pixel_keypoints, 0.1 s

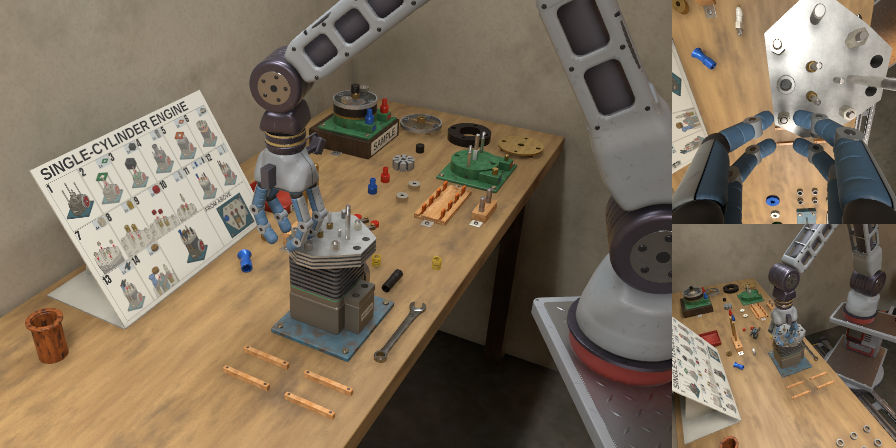R -74 15 1082, 0 85 52, 84 29 -46, 21, tips 18 -18 146, 18 18 146, -18 18 147, -18 -18 146. Base. Camera 761, 0 -86 -52

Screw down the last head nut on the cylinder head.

R450410501444507499461517502t500504500i500496500m500495500r500505500 B500500500
